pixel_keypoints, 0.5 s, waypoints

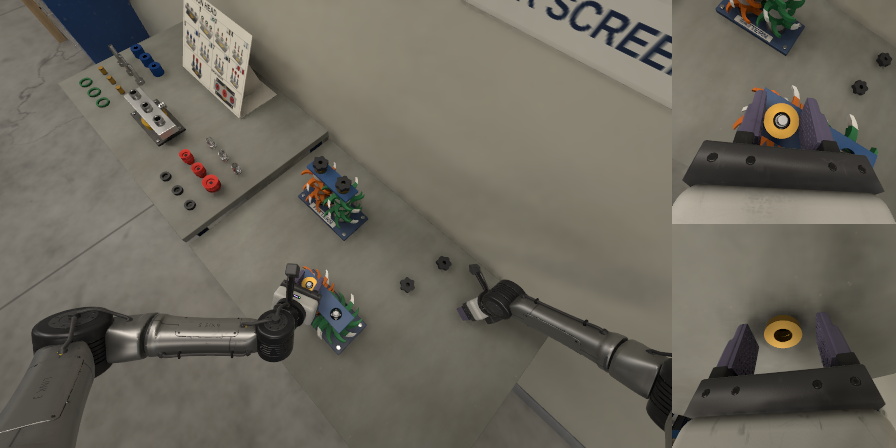R 415 255 864, 0 41 91, 93 -34 15, 67. L -65 143 705, 30 -42 86, 92 35 -16, 39. Base. Head 0 66. Camera 917, 0 -41 -91

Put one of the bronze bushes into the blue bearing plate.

R655615500628630503643620497 L451636500486594499459577502 B500500500 E500500
